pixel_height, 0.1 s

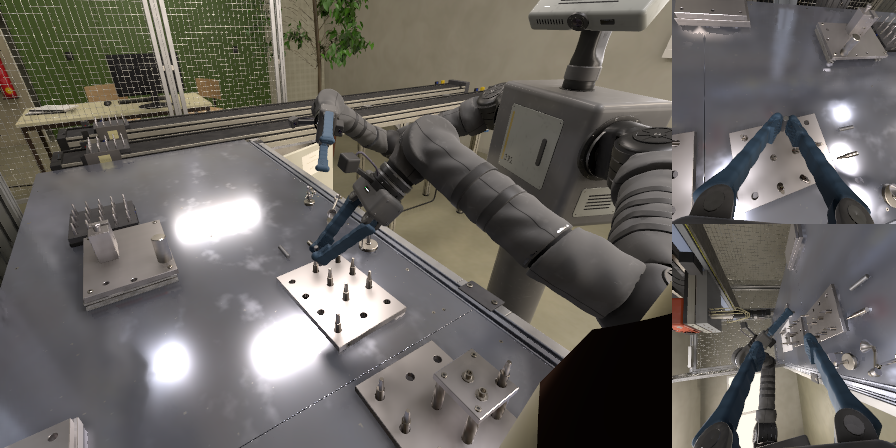R -27 269 782, -1 22 -98, -17 96 22, 63. L -27 351 490, -67 73 -12, -23 -6 97, 6. Camera 484, 0 51 86, 100 0 0

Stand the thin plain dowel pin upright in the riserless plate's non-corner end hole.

R324152215500500500500 L319273097498478491494
